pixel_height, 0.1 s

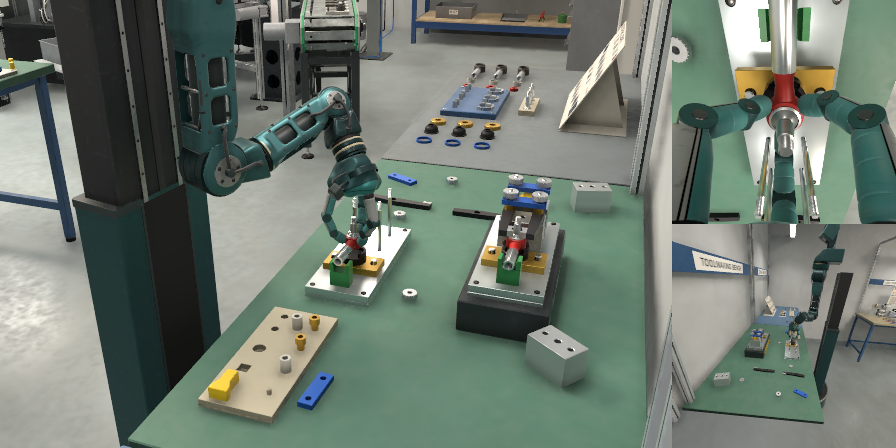R 24 609 1230, -1 100 -4, -62 2 78, 27, tips 0 -21 151, 19 11 151, -19 11 152. Base. Camera 699, -1 43 90, 100 2 0

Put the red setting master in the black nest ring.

R353236086500500500485t500531481i463479470m538478469 B500500500
